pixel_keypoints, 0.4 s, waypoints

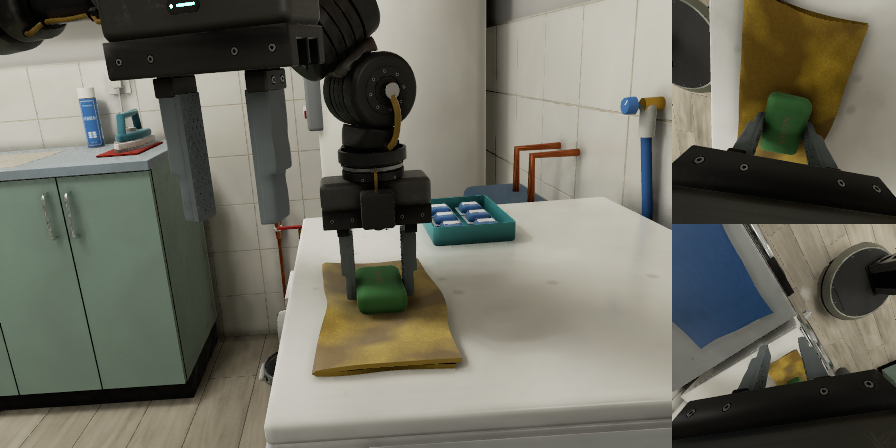R -60 -14 323, 8 96 29, -94 -2 34, 40. L 48 66 597, 8 96 29, 100 -8 -1, 51. Camera 266, -7 -96 -28

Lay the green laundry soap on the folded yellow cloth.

R369141501 L535429500583584500500593500
